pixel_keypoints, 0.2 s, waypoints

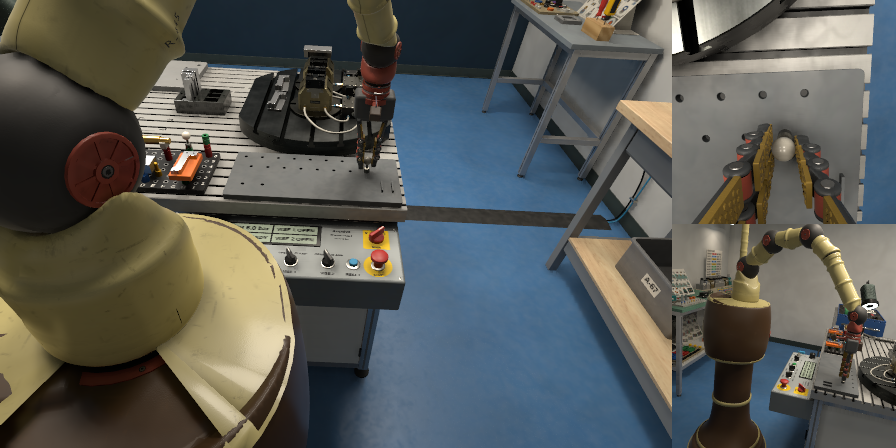R 82 -170 1004, -5 74 67, 100 5 1, 19. Base. Camera 1505, 4 -74 -67

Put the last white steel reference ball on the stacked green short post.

R537331491527395492535395492 B500500500
